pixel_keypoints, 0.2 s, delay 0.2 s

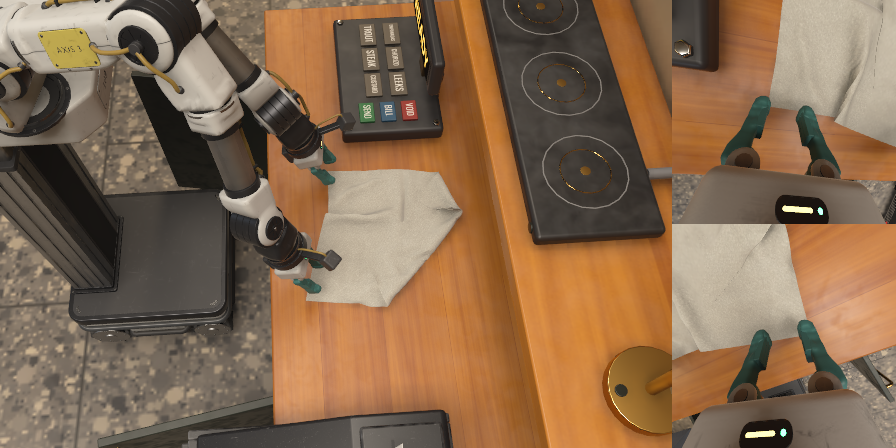R -38 87 1144, 41 46 79, -14 89 -44, 30. L -16 -105 1250, 42 42 81, -4 90 -44, 30. Camera 2013, 0 -45 -89

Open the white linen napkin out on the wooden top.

R451540522485565520480604520 L473381511501445510501411510
